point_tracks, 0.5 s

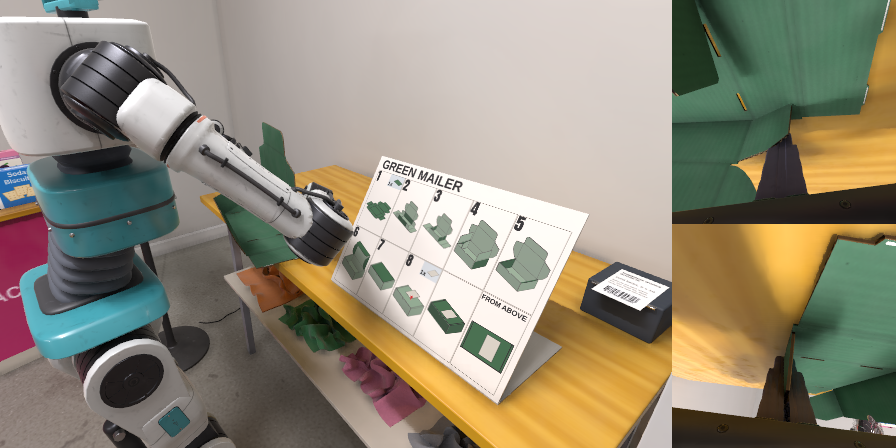R -127 4 1099, -33 24 91, -90 21 -38, 3. L -242 -119 1320, 59 71 39, -37 -20 91, 0. Base. Camera 1264, -3 -91 -42
0: (301.2, 213.6, 0.989)
1: (294.7, 223.7, 1.103)
2: (287.3, 225.3, 1.094)
10: (241.7, 162.2, 1.273)
11: (264.8, 188.5, 1.329)
12: (265.9, 189.1, 1.311)
base: (0.000, 0.000, 0.000)

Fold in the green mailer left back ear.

0: (301.2, 213.7, 0.989)
1: (294.3, 224.2, 1.103)
2: (287.7, 225.6, 1.095)
10: (229.5, 169.6, 1.198)
11: (254.3, 197.2, 1.254)
12: (255.4, 198.1, 1.236)
